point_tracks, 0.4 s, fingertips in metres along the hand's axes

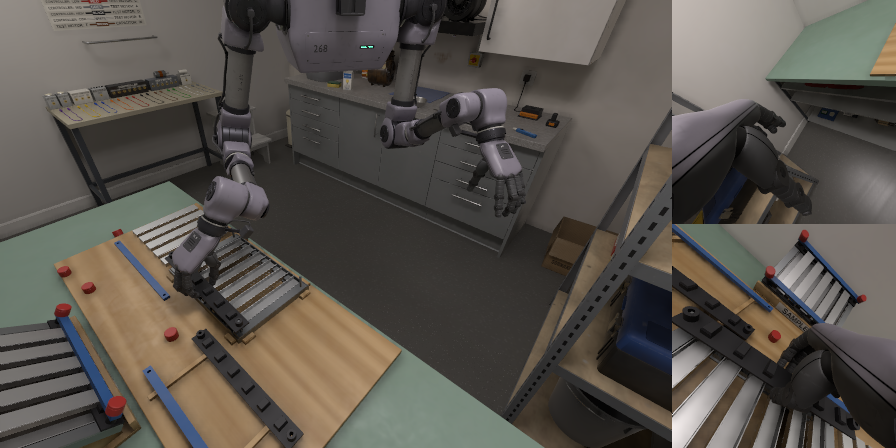R -308 144 752, -6 79 62, -67 43 -61, 29, tips 15 26 124, 22 70 125, 5 70 125, -12 43 55, -28 40 51. L 370 -62 801, -2 80 60, -32 -57 76, 96, tips 15 12 123, 26 -105 124, 5 -106 125, -16 -106 122, -40 -102 103. Base. Camera 634, 2 -80 -60
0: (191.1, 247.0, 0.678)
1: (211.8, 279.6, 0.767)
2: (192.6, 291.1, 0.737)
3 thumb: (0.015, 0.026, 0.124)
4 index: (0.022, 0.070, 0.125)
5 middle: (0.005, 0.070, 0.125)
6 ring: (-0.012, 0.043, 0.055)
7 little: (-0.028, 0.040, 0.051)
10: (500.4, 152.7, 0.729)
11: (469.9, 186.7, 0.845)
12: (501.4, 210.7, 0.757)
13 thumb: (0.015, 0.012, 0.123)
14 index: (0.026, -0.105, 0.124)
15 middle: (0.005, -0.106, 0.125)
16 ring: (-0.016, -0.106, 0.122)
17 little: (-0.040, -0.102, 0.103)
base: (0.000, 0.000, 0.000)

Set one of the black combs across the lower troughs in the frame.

0: (191.9, 247.7, 0.681)
1: (209.5, 282.2, 0.764)
2: (196.3, 290.0, 0.744)
3 thumb: (0.018, 0.048, 0.118)
4 index: (0.022, 0.058, 0.123)
5 middle: (0.005, 0.059, 0.122)
7 little: (-0.028, 0.041, 0.051)
10: (500.3, 152.7, 0.730)
11: (469.8, 186.7, 0.845)
12: (501.4, 210.7, 0.757)
